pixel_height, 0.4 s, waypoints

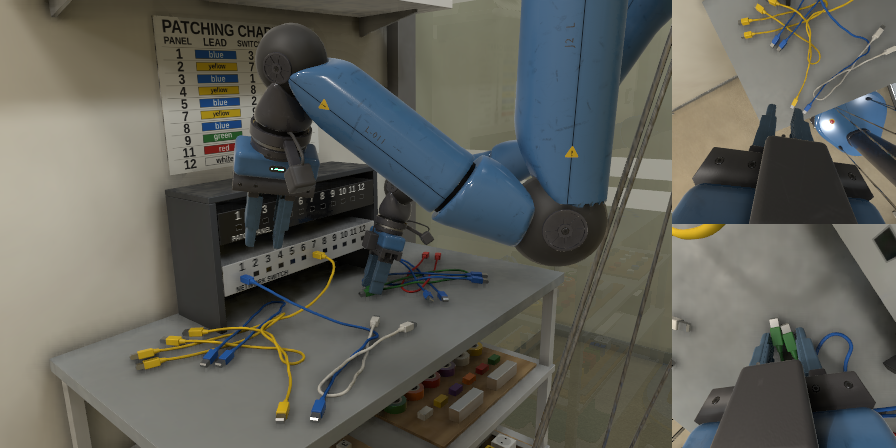R 65 417 1123, -30 95 -9, -29 0 96, 34. L -97 174 665, -23 92 32, 96 17 21, 24. Base. Camera 437, -1 24 97, 100 4 0

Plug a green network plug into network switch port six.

R372285019500500499466 L263233263 B500500500
